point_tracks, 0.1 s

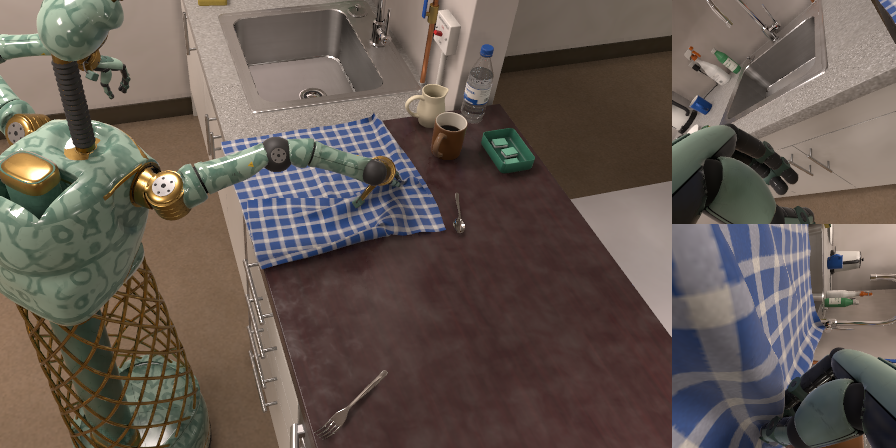R 141 -103 1719, 55 41 73, -27 -74 62, 0, tips 11 31 106, 18 40 105, 3 42 106. L -538 -326 1763, -6 69 72, -62 54 -57, 22, tips 13 -22 105, 18 -57 106, 4 -57 106. Camera 1173, 5 -69 -72
0: (367.8, 156.3, 1.632)
1: (395.1, 183.0, 1.713)
2: (392.4, 177.2, 1.726)
3: (0.011, 0.031, 0.106)
4: (0.018, 0.040, 0.105)
5: (0.003, 0.042, 0.106)
10: (107.6, 48.2, 1.677)
11: (109.1, 94.2, 1.751)
12: (122.8, 86.7, 1.775)
13: (0.013, -0.022, 0.105)
14: (0.018, -0.057, 0.106)
15: (0.004, -0.057, 0.106)

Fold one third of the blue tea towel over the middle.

0: (368.5, 153.9, 1.624)
1: (395.8, 180.8, 1.705)
2: (393.1, 175.0, 1.718)
3: (0.019, 0.073, 0.081)
4: (0.013, 0.015, 0.089)
5: (0.005, 0.027, 0.097)
10: (107.7, 48.2, 1.676)
11: (109.2, 94.3, 1.751)
12: (122.9, 86.7, 1.775)
13: (0.012, -0.022, 0.105)
15: (0.004, -0.057, 0.105)
